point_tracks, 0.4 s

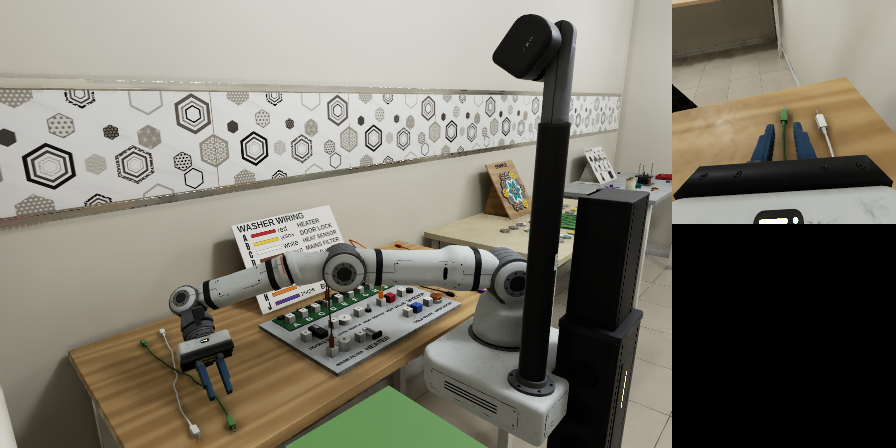R -242 346 886, 47 71 -52, -84 17 -52, 26. Base. Camera 1415, -3 -97 -25
0: (201.1, 340.0, 0.948)
1: (229.4, 385.4, 0.898)
2: (207.8, 393.5, 0.874)
base: (0.000, 0.000, 0.000)

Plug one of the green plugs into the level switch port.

0: (205.3, 345.8, 0.942)
1: (232.6, 392.5, 0.889)
2: (210.7, 400.5, 0.866)
